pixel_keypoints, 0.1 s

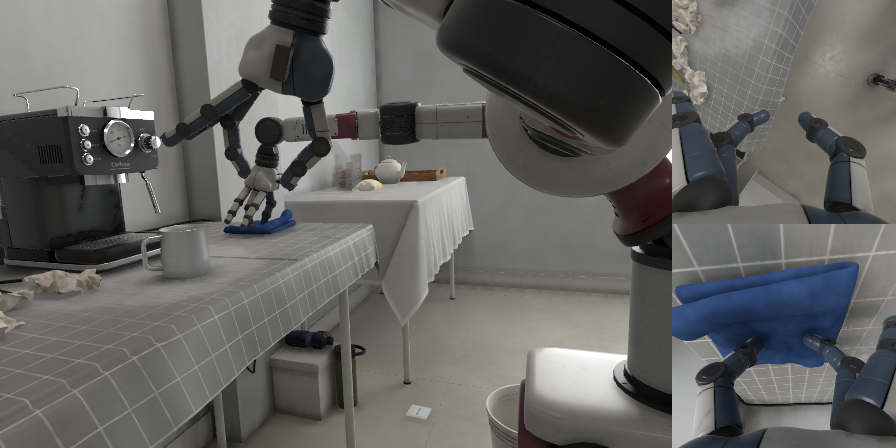R -203 -7 1226, -18 96 23, -38 14 -91, 45, tips 0 -32 145, 23 103 129, 0 31 147, -23 103 129. L -76 -62 521, -25 90 36, 96 27 1, 33, tips 0 26 145, 23 -101 131, 0 -24 146, -23 -102 129. Camera 948, -5 -99 -16

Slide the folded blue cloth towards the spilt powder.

R427428499428493503413499497t500499500i500500500m500500500r500500500 L455249500456426500406405500t500500500i500498498m500500500r500500500
